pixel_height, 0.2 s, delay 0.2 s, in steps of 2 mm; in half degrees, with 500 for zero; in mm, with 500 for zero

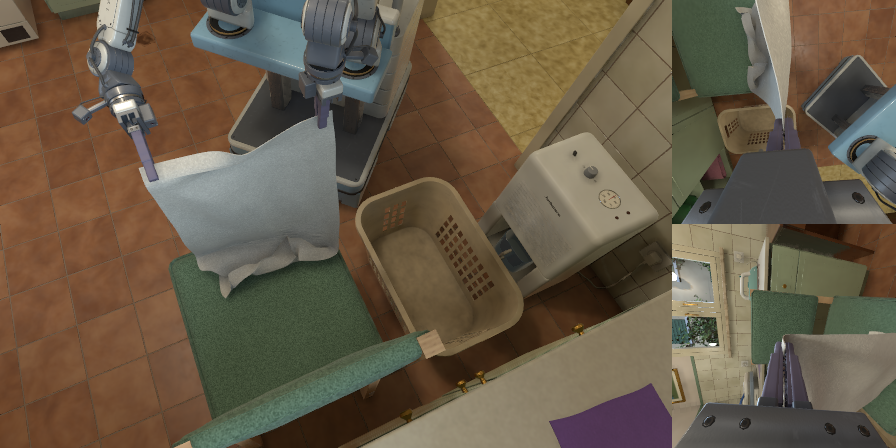R -314 722 446, 39 29 -87, -12 96 27, 2. L 0 701 571, -3 100 4, -41 -5 91, 2. Camera 1606, 4 90 44, 100 -4 0

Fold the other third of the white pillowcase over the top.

R126122492497500499498 L310064502497500498498
